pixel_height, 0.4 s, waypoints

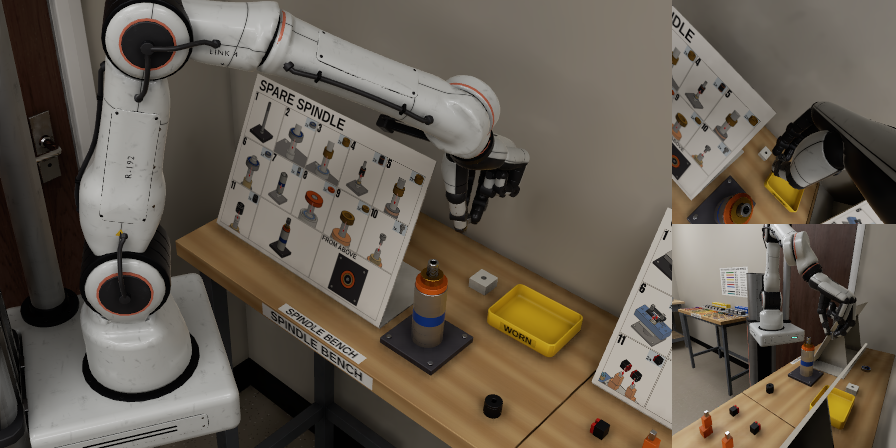R 210 866 1198, 0 100 2, 48 -2 88, 7, tips 22 49 176, 34 77 178, 9 78 178, -14 61 79, -31 59 72. Base. Camera 1078, 0 60 80, 100 -1 0

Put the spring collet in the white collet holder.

R485233126501484499493t500511497i499494498m500494497r500500500l501500501 B500500500
